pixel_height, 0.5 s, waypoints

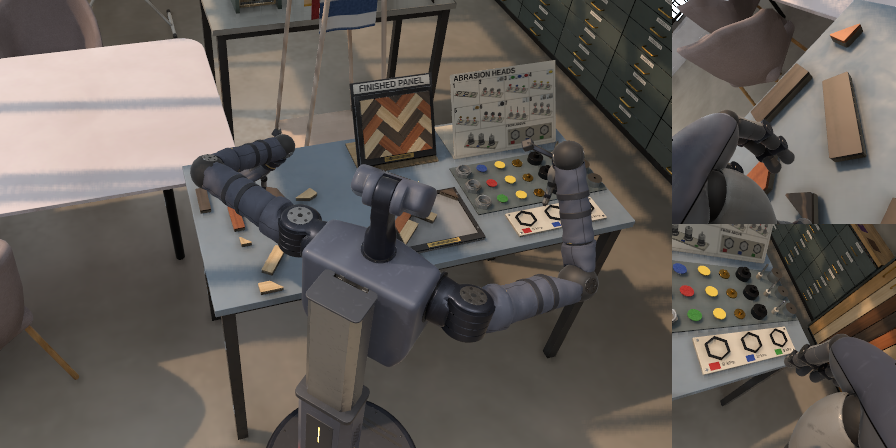R 637 1170 1288, 0 100 0, 52 0 85, 96, tips 15 -12 123, 21 106 124, 4 106 125, -13 107 122, -28 104 102. L -205 1470 1560, 0 100 -1, 100 0 8, 48, tips 15 -15 125, 24 -78 125, 6 -78 126, -10 -40 66, -21 -39 59. Base. Camera 1530, 3 72 69, 100 -5 0

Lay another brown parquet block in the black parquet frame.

R552188361t500500500 L206191049500478500501t500500500i500499500m500500500r500500500l500500500 B500500500
